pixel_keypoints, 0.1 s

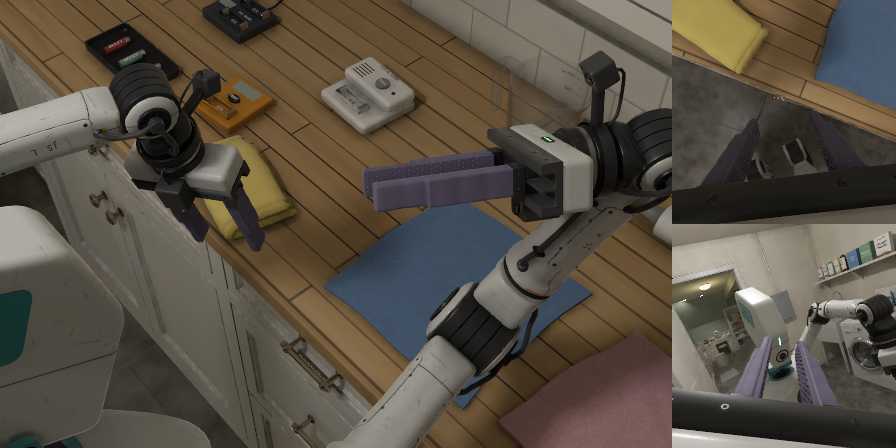R 40 -31 808, -98 14 -15, -19 -32 93, 32. L -135 12 1166, 23 53 81, 92 14 -36, 69. Camera 1033, -3 -66 -75

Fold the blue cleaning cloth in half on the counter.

R675434527542456569546431566 L367446506433527506384510507
